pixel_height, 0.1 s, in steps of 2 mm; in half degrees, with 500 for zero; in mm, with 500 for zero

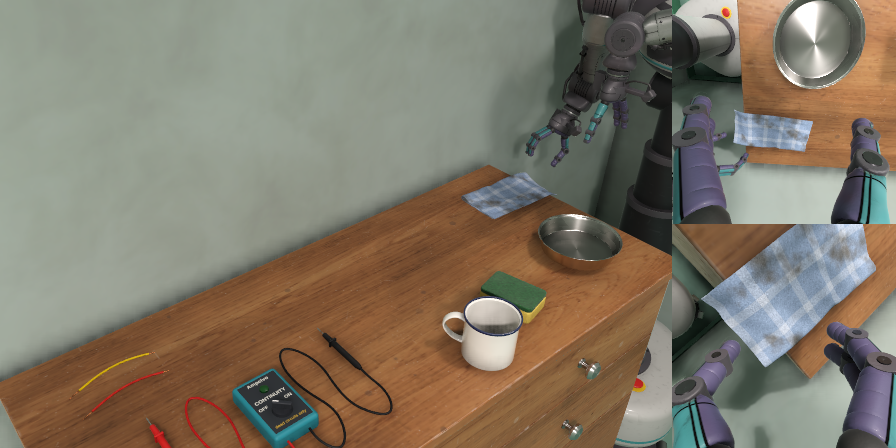R 438 706 1314, -46 87 -18, -87 -48 -11, 54, tips 0 -34 96, 8 32 97, -8 31 97. L 474 548 1117, 0 100 0, -79 0 -62, 83, tips 0 50 96, 8 -50 97, -8 -50 97. Camera 1559, 0 56 83, 100 0 0

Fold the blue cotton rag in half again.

R543169408502464519497t500502500i500498500m500498500 L604129506t500499500i500500500m500501500
